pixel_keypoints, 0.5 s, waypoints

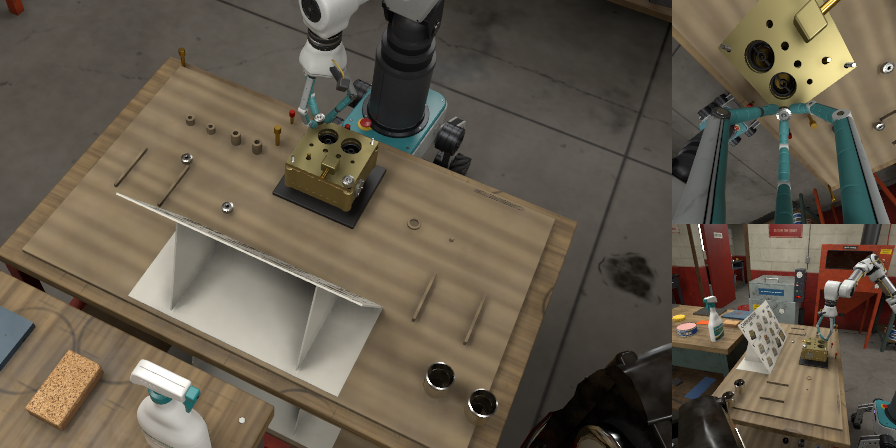R -33 -209 1500, -7 55 83, -99 -10 -1, 18, tips 0 -16 198, 13 8 199, -13 7 199. Base. Camera 1250, 7 -56 -83

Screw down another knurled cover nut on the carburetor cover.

R485275501493336505473345497t500497500i502502500m497501500 B500500500
